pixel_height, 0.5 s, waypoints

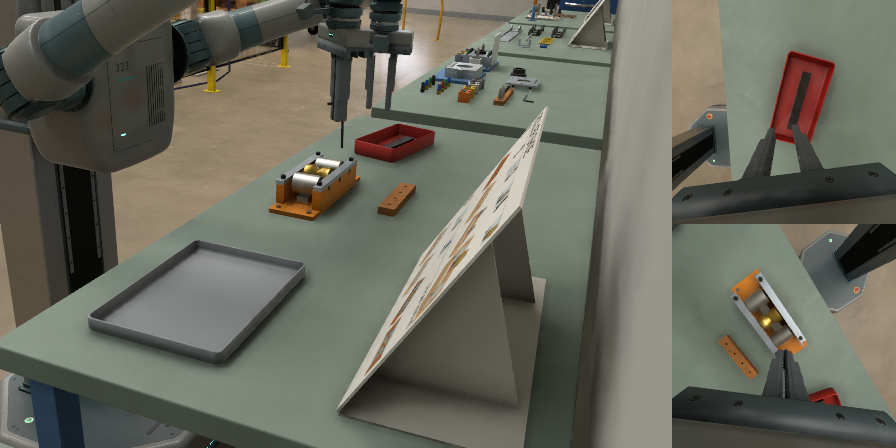R 22 321 1299, 0 100 0, -43 0 90, 4. L 116 351 1542, 0 100 0, 98 0 -20, 32. Base. Camera 467, 2 39 92, 100 -5 0

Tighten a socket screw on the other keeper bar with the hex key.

R312108150501476500496 L378103116 B500500500
